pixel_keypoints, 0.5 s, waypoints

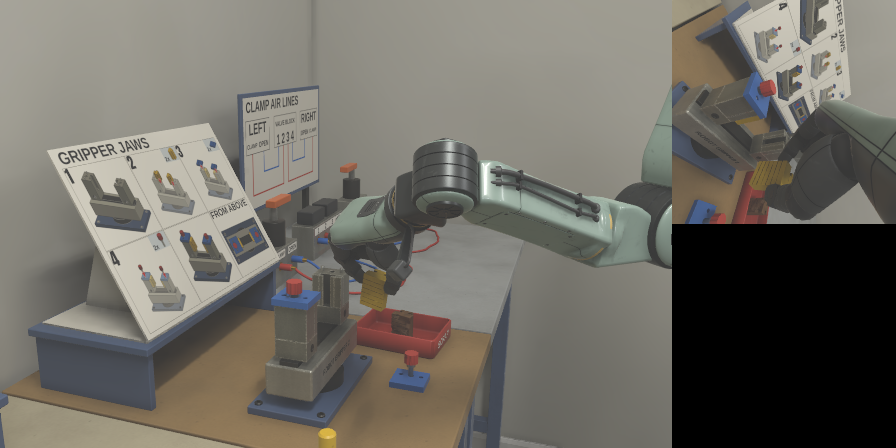R 53 77 958, 20 65 73, -82 -30 49, 18, tips 20 29 148, 21 78 150, 8 54 76, -13 51 67. Base. Camera 498, 1 -97 -25

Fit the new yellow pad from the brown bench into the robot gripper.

R501451524502523544489514529t503528492i504474490m500500500r500500500 B500500500
